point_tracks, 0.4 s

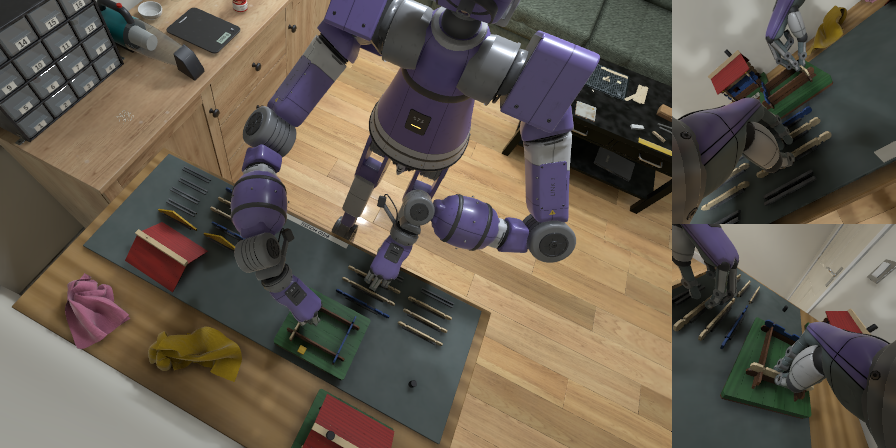R -70 204 907, -5 52 86, 79 55 -29, 0, tips 14 38 124, 23 50 126, 6 54 125, -10 43 56. L 99 132 994, -14 51 85, 44 -73 52, 13, tips 15 -33 124, 24 -61 126, 6 -61 125, -10 -40 66. Base. Camera 970, 11 -46 -88
0: (303.8, 292.0, 0.804)
1: (301.7, 308.2, 0.910)
2: (308.3, 313.5, 0.904)
3: (0.014, 0.038, 0.124)
4: (0.023, 0.050, 0.126)
5: (0.006, 0.054, 0.125)
6: (-0.010, 0.043, 0.056)
10: (385.6, 253.9, 0.892)
11: (376.4, 269.6, 1.002)
12: (371.3, 280.1, 0.985)
13: (0.015, -0.033, 0.124)
14: (0.024, -0.061, 0.126)
15: (0.006, -0.061, 0.125)
16: (-0.010, -0.040, 0.066)
base: (0.000, 0.000, 0.000)

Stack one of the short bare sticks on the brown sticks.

0: (304.0, 291.6, 0.802)
1: (301.6, 307.7, 0.908)
2: (308.7, 313.3, 0.901)
3: (0.014, 0.036, 0.124)
4: (0.024, 0.053, 0.126)
5: (0.006, 0.056, 0.125)
10: (384.3, 256.1, 0.903)
11: (375.0, 272.4, 1.012)
12: (370.8, 281.0, 0.998)
13: (0.015, -0.036, 0.124)
14: (0.024, -0.056, 0.126)
15: (0.006, -0.058, 0.125)
